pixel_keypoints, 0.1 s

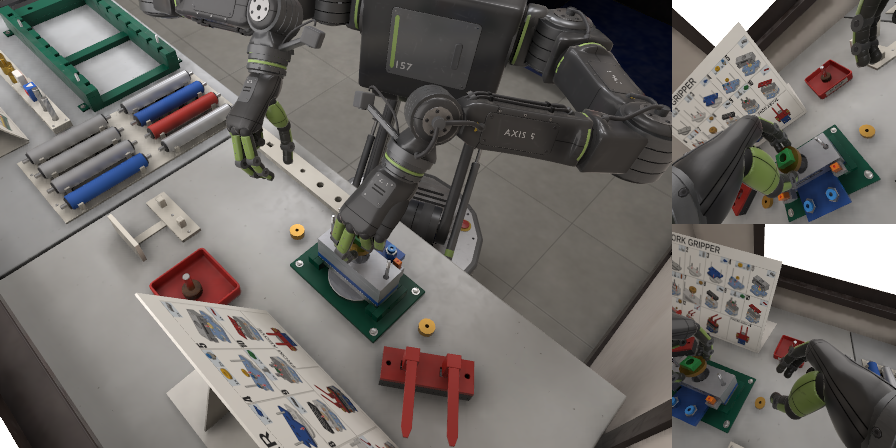R -95 -95 793, 30 78 56, -70 57 -42, 29, tips 15 25 124, 24 69 125, 7 69 125, -10 40 66, -22 39 60. L 37 24 760, -1 57 82, 71 -58 41, 35, tips 15 -21 124, 24 -71 125, 6 -71 125, -10 -42 56, -22 -42 51. Base. Camera 757, 1 -58 -81

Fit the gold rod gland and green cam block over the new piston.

R409306500452397501427423499t500499500i500500500m500500500r500500499l500500500 L527451506531514502514536510t501484497i499508498m500506498r500500500l500500500
